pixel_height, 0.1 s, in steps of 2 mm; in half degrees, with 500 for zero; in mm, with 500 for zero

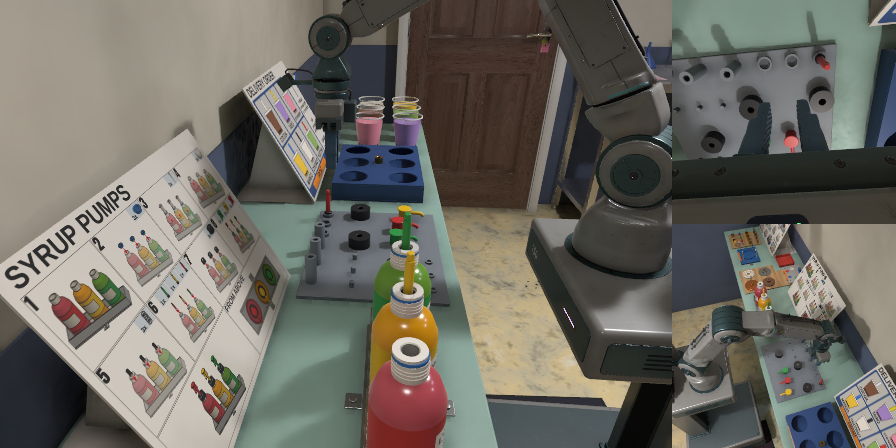R -9 306 888, 0 100 -1, 10 1 99, 24. Camera 1265, 0 45 89, 100 0 0

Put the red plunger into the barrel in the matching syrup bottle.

R328161469500500500500
